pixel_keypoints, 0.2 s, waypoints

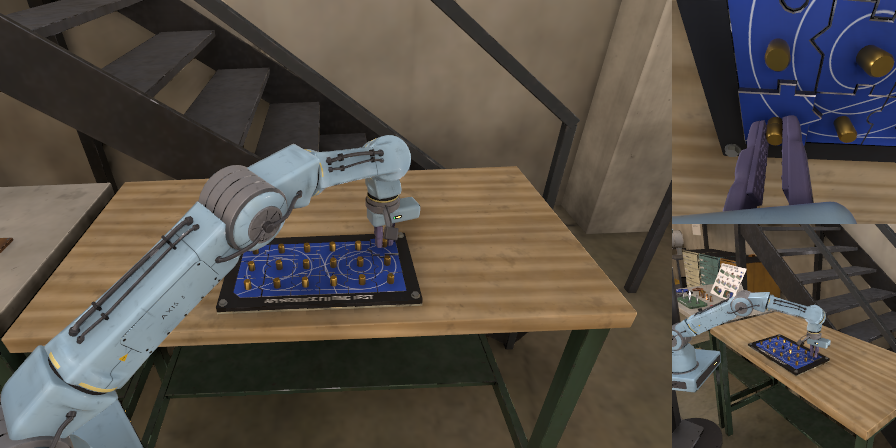R 98 36 942, 3 82 57, -95 20 -23, 13. Base. Camera 594, -3 -83 -56

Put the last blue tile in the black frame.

R546455503548525501540528504 B500500500
